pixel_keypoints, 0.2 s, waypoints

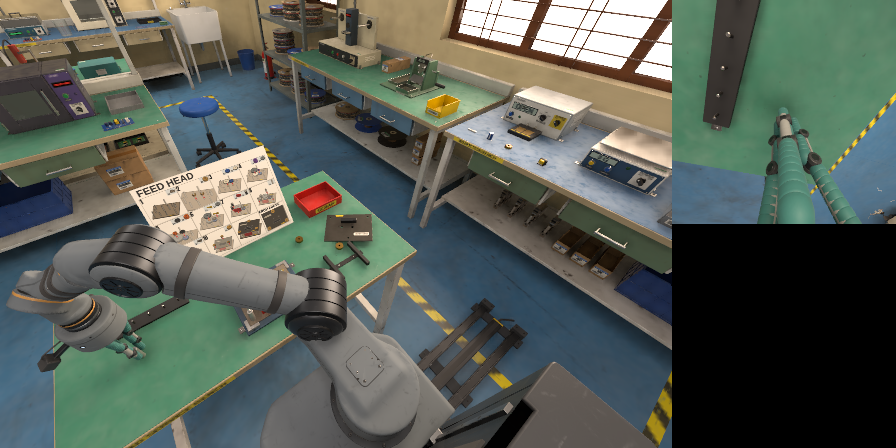R -511 324 693, 0 69 72, 98 -14 13, 13. Base. Camera 762, 0 -69 -72

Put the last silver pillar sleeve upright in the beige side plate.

R275649483297681486308677484 B500500500
